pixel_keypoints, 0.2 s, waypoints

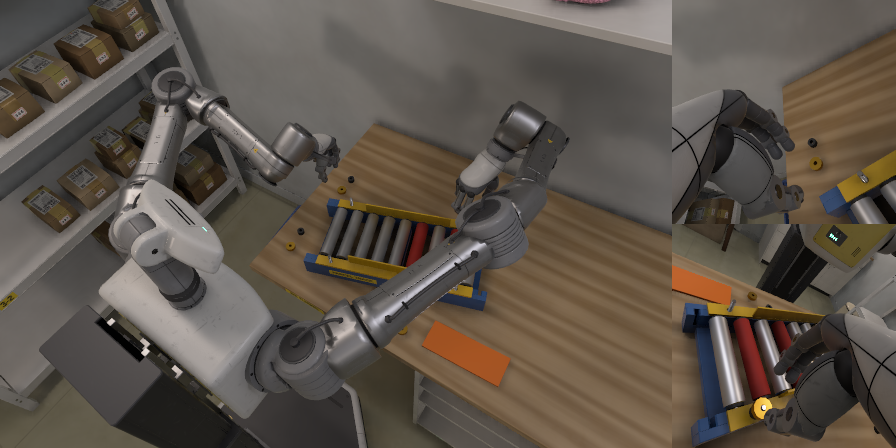R 343 -42 1155, 12 58 80, -87 46 -20, 38, tips 14 24 134, 25 78 135, 7 78 136, -11 43 71. L -20 -144 1252, 12 58 81, -31 79 -52, 39, tips 14 -23 134, 26 -77 135, 7 -78 136, -11 -43 71. Base. Camera 1103, -12 -58 -80

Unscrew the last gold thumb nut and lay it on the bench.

R642427506648470501623480510t500499500i500500500m500499500r500500499 L485370500488431500495407500t500500500m500500500r500500500 B500500500
